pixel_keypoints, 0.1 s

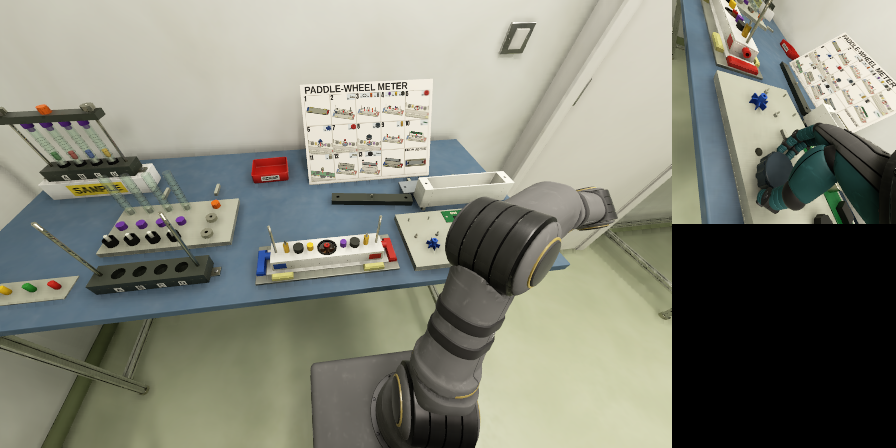R 364 48 626, 0 68 73, -62 -57 53, 48, tips 13 8 104, 21 68 105, 5 69 105. Base. Head -7 47. Camera 530, 0 -68 -73

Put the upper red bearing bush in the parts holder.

R666475500657540497630514503t500498500i500505500m500504500 B500500500
